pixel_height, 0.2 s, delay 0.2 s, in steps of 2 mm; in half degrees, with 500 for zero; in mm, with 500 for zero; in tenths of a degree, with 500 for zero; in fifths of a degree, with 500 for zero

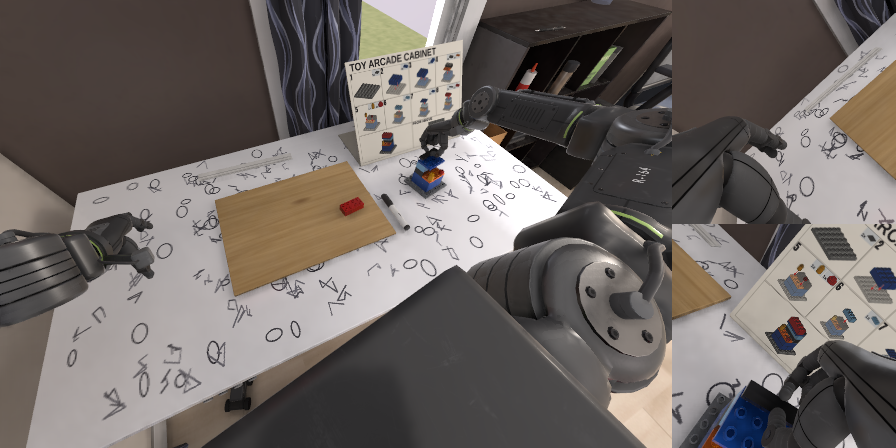R 272 474 589, -5 99 -9, -53 5 85, 4, tips 15 26 91, 16 48 92, 5 38 54, -8 35 48, -18 35 44. L -335 381 216, -7 99 16, 39 17 -90, 81, tips 12 8 104, 20 -86 105, 5 -87 105, -9 -34 55, -18 -33 50. Base. Head -33 55. Camera 1285, 0 82 58, 100 0 0

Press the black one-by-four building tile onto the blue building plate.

R427153404497502501496t501505498i501496498m500500500r500499500l500500500 L144248452t500500500i500501500m500500500r500500500l500500500 B500500500
